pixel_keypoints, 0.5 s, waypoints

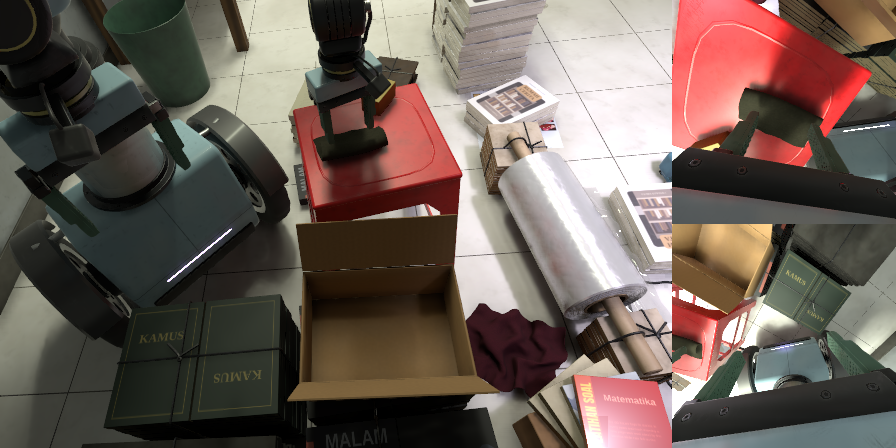R -222 -38 454, 11 56 82, -69 64 -35, 110. L 24 -169 725, 11 57 81, -91 39 -15, 66. Camera 979, -11 -56 -82

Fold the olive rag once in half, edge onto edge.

L505265519504371504519334530
